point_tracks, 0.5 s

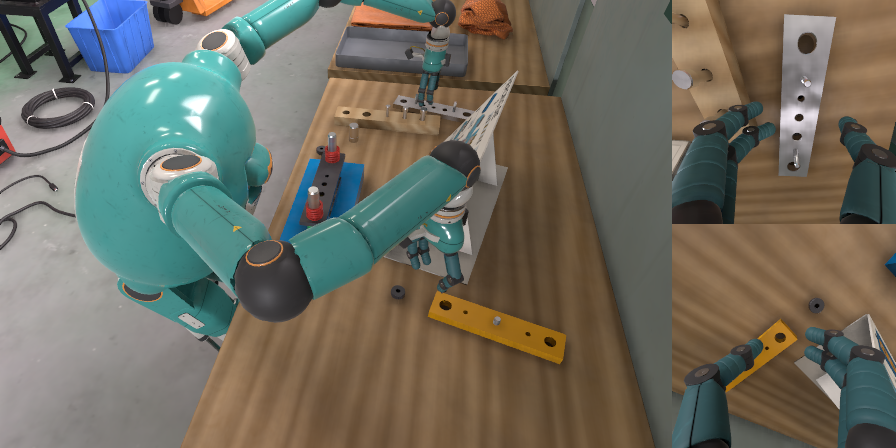R 168 84 830, 2 71 71, -46 -62 63, 45, tips 0 -32 146, 12 31 147, -12 30 147. L 270 -373 1382, 0 71 70, 41 -64 65, 77, tips 0 70 146, 12 -31 151, -12 -17 147. Base. Camera 784, -1 -70 -71
0: (440.7, 222.7, 0.745)
1: (442.2, 284.2, 0.809)
2: (420.4, 258.6, 0.850)
3: (0.000, -0.032, 0.146)
4: (0.012, 0.031, 0.147)
5: (-0.012, 0.030, 0.147)
10: (433.9, 55.6, 1.297)
11: (432.4, 87.5, 1.413)
12: (423.0, 103.0, 1.350)
13: (0.000, 0.070, 0.146)
14: (0.012, -0.031, 0.151)
15: (-0.012, -0.017, 0.147)
base: (0.000, 0.000, 0.000)

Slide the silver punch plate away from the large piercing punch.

0: (440.9, 222.8, 0.745)
1: (442.4, 284.4, 0.809)
2: (420.4, 258.5, 0.851)
4: (0.012, 0.032, 0.146)
5: (-0.012, 0.031, 0.147)
10: (437.5, 71.1, 1.323)
11: (435.4, 102.1, 1.436)
12: (427.0, 116.6, 1.377)
14: (0.012, -0.018, 0.148)
15: (-0.012, -0.016, 0.147)
